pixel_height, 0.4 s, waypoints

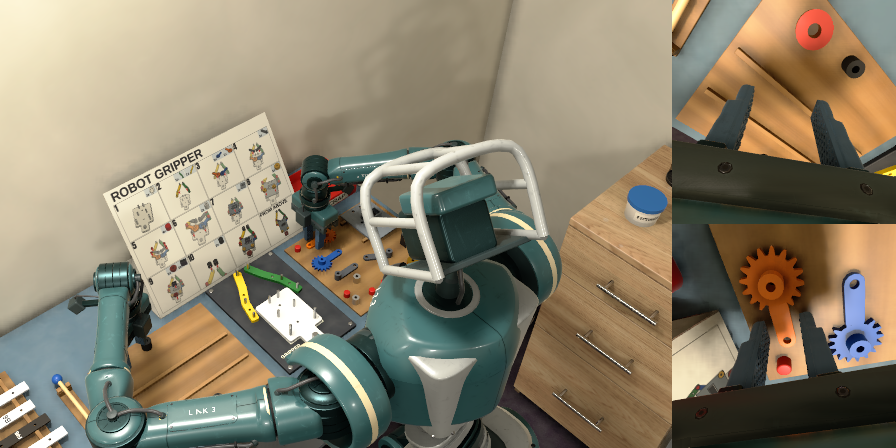R -4 1363 1303, 0 100 0, 68 0 -73, 28. L -346 1278 912, 0 100 0, 30 0 95, 52. Base. Camera 1386, 2 71 70, 100 -3 0

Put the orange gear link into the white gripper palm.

R313239019499500501480 L132350108 B500500500
